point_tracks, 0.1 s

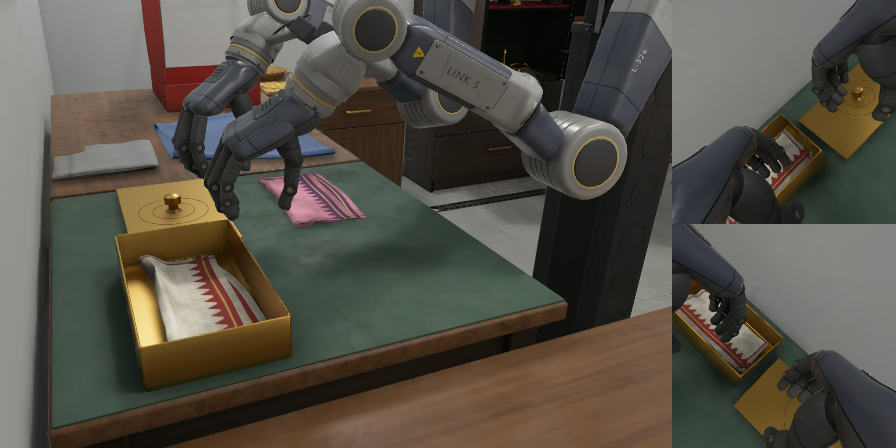R -151 -79 812, 5 95 31, -79 23 -57, 44, tips 15 17 124, 21 76 126, 4 76 125, -12 77 122, -28 79 109. L -90 -29 704, -4 86 51, 99 -4 14, 44, tips 15 -17 125, 21 -77 125, 4 -77 125, -13 -77 122, -28 -80 109. Base. Camera 359, 1 -91 -41
0: (213.5, 73.2, 0.775)
1: (244.2, 160.2, 0.831)
2: (201.8, 168.5, 0.794)
3: (0.015, 0.017, 0.124)
4: (0.021, 0.076, 0.126)
5: (0.004, 0.076, 0.125)
6: (-0.012, 0.077, 0.122)
7: (-0.028, 0.079, 0.109)
10: (255.0, 99.8, 0.643)
11: (285.4, 197.7, 0.708)
12: (230.1, 199.3, 0.700)
13: (0.015, -0.017, 0.125)
14: (0.021, -0.077, 0.125)
15: (0.004, -0.077, 0.125)
16: (-0.013, -0.077, 0.122)
17: (-0.028, -0.080, 0.109)
base: (0.000, 0.000, 0.000)

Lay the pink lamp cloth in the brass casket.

0: (226.4, 71.9, 0.813)
1: (257.0, 155.1, 0.869)
2: (213.8, 163.3, 0.830)
3: (0.015, 0.015, 0.124)
4: (0.021, 0.077, 0.126)
5: (0.004, 0.078, 0.125)
6: (-0.012, 0.079, 0.122)
7: (-0.028, 0.080, 0.109)
10: (269.8, 97.7, 0.677)
11: (298.4, 190.3, 0.745)
12: (242.8, 192.1, 0.735)
13: (0.015, -0.016, 0.125)
14: (0.021, -0.078, 0.125)
15: (0.004, -0.078, 0.125)
16: (-0.013, -0.079, 0.122)
